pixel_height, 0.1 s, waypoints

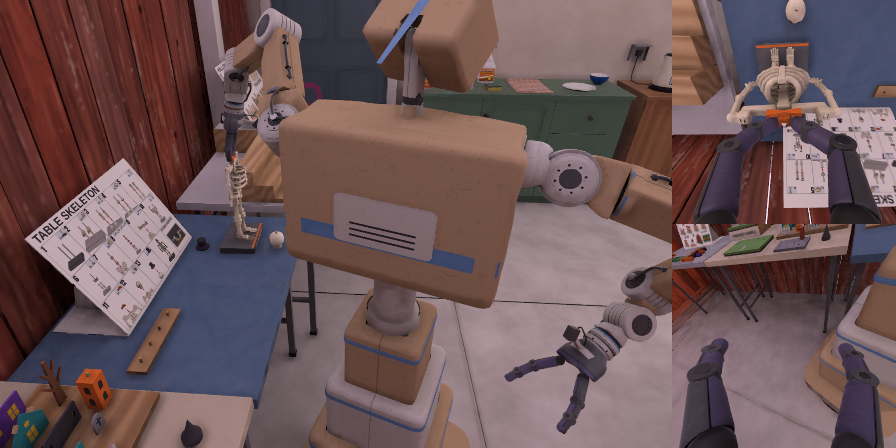R 378 729 542, -78 51 -36, -26 26 93, 126, tips 0 -74 146, 0 74 147. L -342 553 1318, -20 98 0, -3 0 -100, 12, tips 0 15 146, 0 -13 146. Base. Camera 881, 0 53 85, 100 1 0

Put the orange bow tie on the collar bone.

R535397152500500500500i500500500 L230157317500500499488t500496499i500507497 B500500500
